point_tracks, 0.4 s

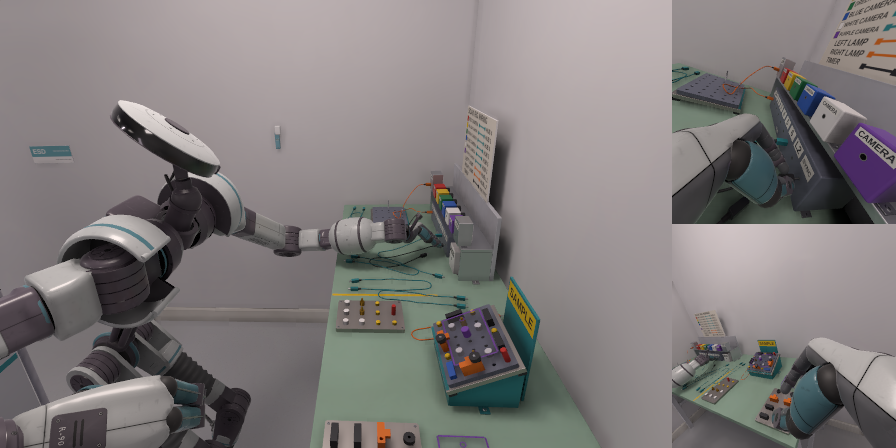R -195 216 471, 7 37 93, 98 -18 0, 13, tips 22 34 153, 23 81 155, 8 54 93. L 416 78 1628, 83 52 22, -1 40 -92, 0, tips 23 -46 152, 24 -73 154, 9 -56 79. Base. Camera 786, -4 -92 -40
0: (111.4, 412.3, 0.360)
1: (157.7, 407.3, 0.471)
2: (184.9, 402.4, 0.471)
3: (0.022, 0.034, 0.153)
4: (0.023, 0.081, 0.155)
5: (0.008, 0.054, 0.093)
10: (413.3, 227.1, 1.602)
11: (436.8, 243.1, 1.619)
12: (435.7, 241.0, 1.637)
13: (0.023, -0.046, 0.152)
14: (0.024, -0.073, 0.154)
15: (0.009, -0.056, 0.079)
base: (0.000, 0.000, 0.000)

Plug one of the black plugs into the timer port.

0: (112.2, 412.2, 0.360)
1: (158.2, 407.3, 0.472)
2: (185.6, 402.4, 0.472)
10: (415.1, 227.2, 1.600)
11: (438.6, 243.3, 1.617)
12: (437.5, 241.2, 1.635)
13: (0.023, -0.058, 0.149)
14: (0.026, -0.060, 0.150)
